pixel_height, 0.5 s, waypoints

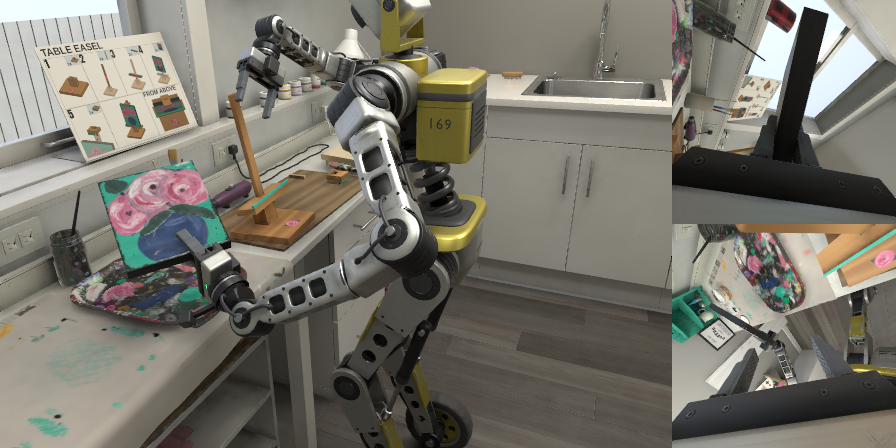R -204 256 1302, -19 75 -63, 61 59 52, 75. L -296 427 922, -65 -40 64, 14 -90 -42, 21. Base. Camera 617, -2 40 92, 100 4 0

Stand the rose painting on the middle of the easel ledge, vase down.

R214106381481447547475 L193198251513534509479 B500500500
